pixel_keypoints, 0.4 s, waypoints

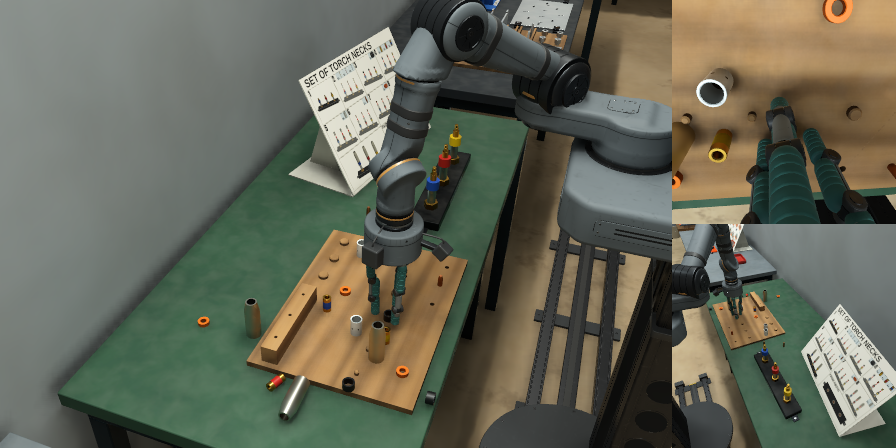R 98 156 1258, 0 82 58, -37 -54 76, 35. Base. Camera 892, 0 -82 -58

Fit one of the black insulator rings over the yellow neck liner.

R555553504553634514550624493
